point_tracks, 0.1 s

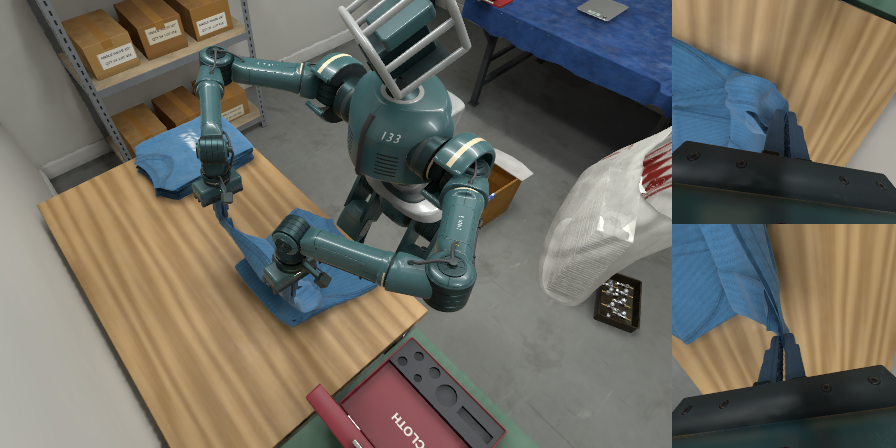R -299 -26 1108, -10 68 73, -76 43 -50, 5. L -107 160 970, -11 67 73, -75 43 -50, 4. Base. Camera 1871, 0 -60 -80
0: (215.9, 178.6, 1.021)
1: (225.0, 211.1, 1.114)
2: (216.5, 215.1, 1.102)
10: (289.6, 261.2, 0.882)
11: (284.0, 295.5, 0.964)
12: (292.3, 290.2, 0.976)
base: (0.000, 0.000, 0.000)

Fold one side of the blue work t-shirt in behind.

0: (215.9, 178.5, 1.021)
1: (225.3, 211.0, 1.115)
2: (216.1, 215.2, 1.101)
10: (289.6, 261.2, 0.882)
11: (283.5, 295.7, 0.964)
12: (292.7, 289.9, 0.977)
